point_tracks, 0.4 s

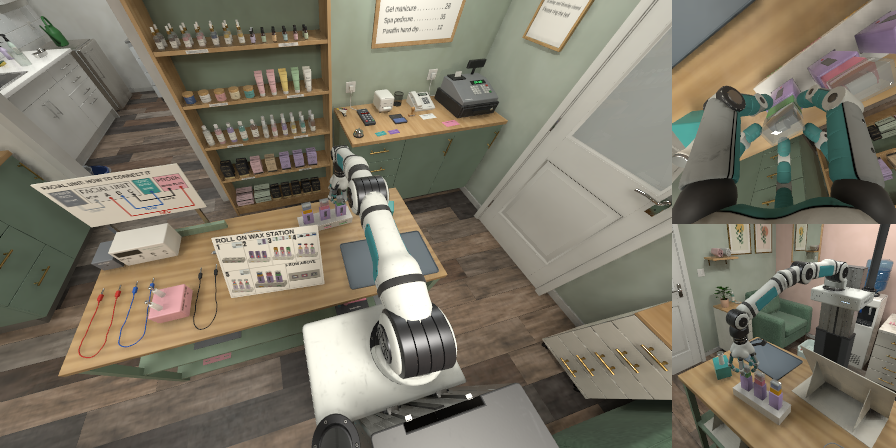R 24 -133 1142, 2 65 76, -32 -71 62, 52, tips 0 -35 146, 36 -12 147, 20 27 146, -20 28 146, -36 -12 147. Base. Head -14 53. Camera 1002, 0 -60 -80
0: (339.6, 178.0, 1.051)
1: (342.2, 201.6, 1.119)
2: (337.5, 192.5, 1.164)
3: (0.000, -0.035, 0.146)
4: (0.036, -0.012, 0.147)
5: (0.020, 0.027, 0.146)
6: (-0.020, 0.028, 0.146)
7: (-0.036, -0.012, 0.147)
base: (0.000, 0.000, 0.000)
head: (-0.249, 0.920)

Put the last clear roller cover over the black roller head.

0: (339.9, 175.7, 1.040)
1: (342.6, 199.9, 1.107)
2: (337.6, 190.4, 1.154)
3: (0.000, -0.036, 0.146)
4: (0.035, -0.012, 0.147)
5: (0.020, 0.029, 0.146)
6: (-0.021, 0.029, 0.147)
7: (-0.035, -0.011, 0.147)
